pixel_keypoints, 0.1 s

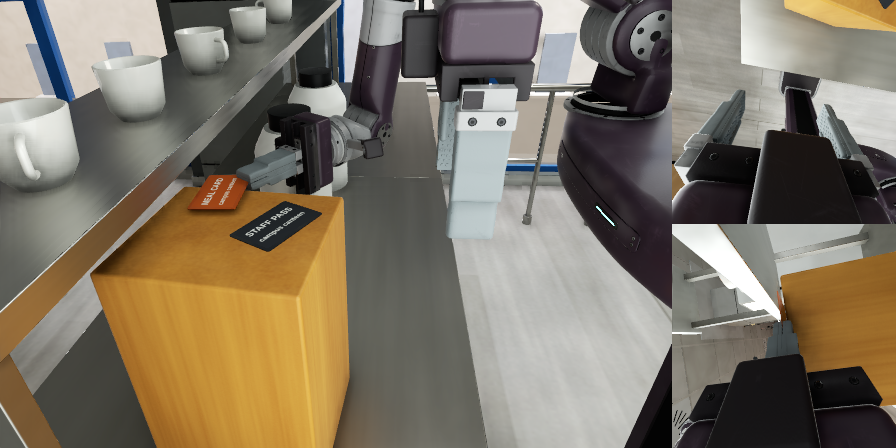R -104 -57 571, -67 40 -62, 4 86 52, 0. L 91 -30 337, 4 86 52, 12 -52 85, 94. Camera 546, -4 -86 -52

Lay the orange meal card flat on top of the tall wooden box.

R482388503414420500416446505 L644165501
